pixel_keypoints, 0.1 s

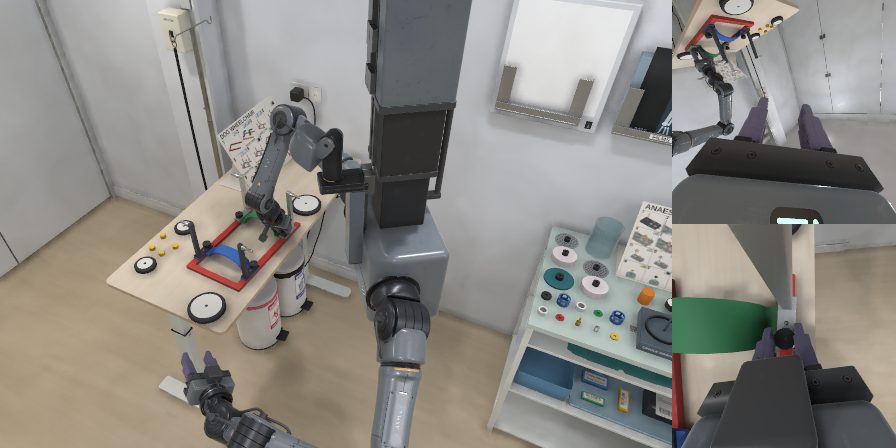R -203 21 1939, 17 35 92, 95 21 -25, 29. L -328 319 1170, -50 -44 75, -81 -8 -59, 44. Base. Camera 2228, -1 -75 -66

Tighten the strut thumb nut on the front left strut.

R434487505445504502450510498 L377753500 B500500500
